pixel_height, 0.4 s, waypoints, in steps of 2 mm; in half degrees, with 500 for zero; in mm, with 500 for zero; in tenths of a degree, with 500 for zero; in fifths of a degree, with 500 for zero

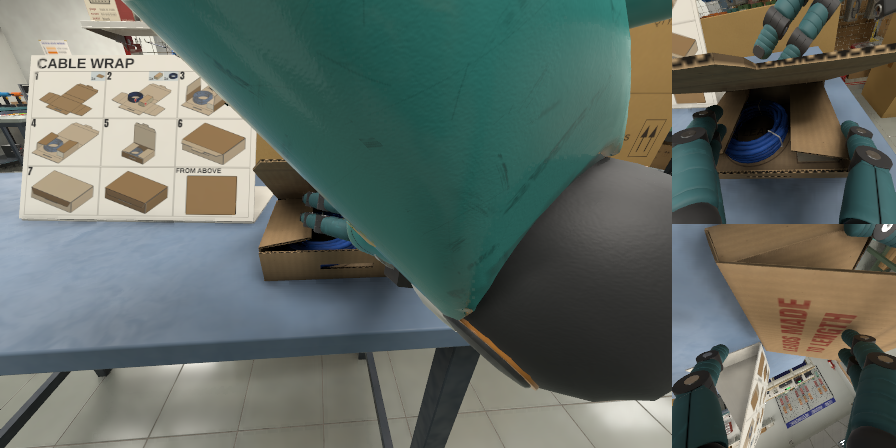R 37 99 383, -66 68 -33, 6 -38 -92, 125, tips 0 -72 146, 12 71 146, -12 70 146. L 40 138 285, -13 36 92, 98 19 7, 126, tips 0 74 146, 12 -74 147, -12 -74 147. Base. Head -25 27. Camera 1066, 0 46 89, 100 0 0

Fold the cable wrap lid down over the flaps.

R360165484500500500499i500500501m500500500 L362219469491515502500t500501500i500500500m500499500 B500500500
